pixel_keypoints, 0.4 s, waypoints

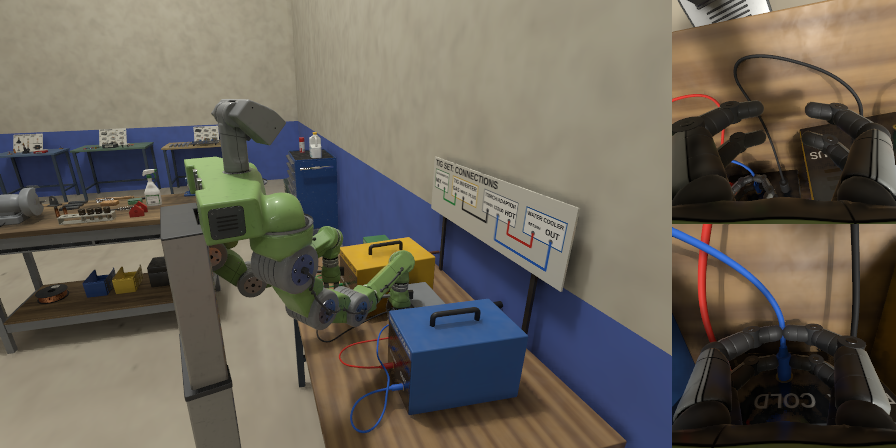R 226 370 1372, -1 94 34, -21 -33 92, 0, tips 18 -8 132, 18 7 131, -18 12 130, -18 -14 130. L -16 287 1404, 3 94 34, -5 -34 94, 40, tips 18 28 131, 18 -28 131, -18 -28 131, -18 28 131. Base. Camera 877, -2 -94 -35

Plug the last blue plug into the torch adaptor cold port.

R561605500562653488556641512t500481500i500520499m500514500r500488500 L494569500t500500500i500500500m500500500r500500500
